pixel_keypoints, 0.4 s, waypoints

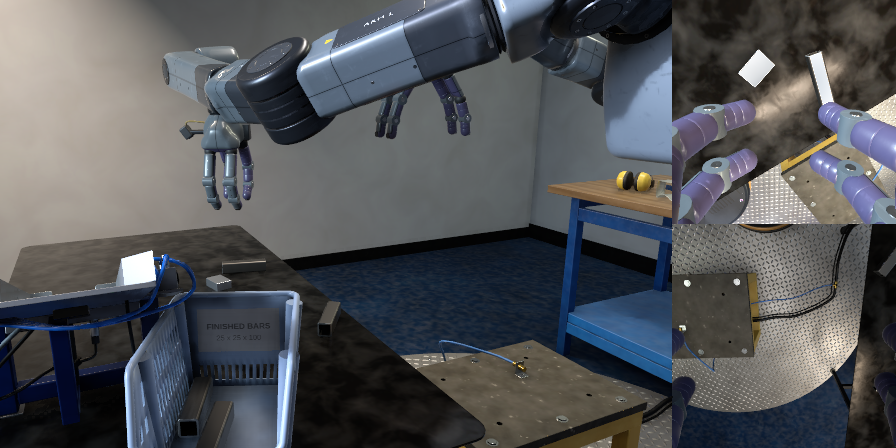R 177 -193 1099, 0 97 24, -91 10 -41, 151, tips 22 -87 176, 22 87 176, -22 87 176, -22 -87 176. L -221 -58 1155, 3 93 36, 14 -36 92, 48, tips 22 36 176, 22 -32 176, -22 -32 176, -22 32 176. Camera 1210, 0 -97 -23

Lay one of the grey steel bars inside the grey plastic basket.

R588265500 L401446581403510578404527589t500497500i500500500m500500500r500500500
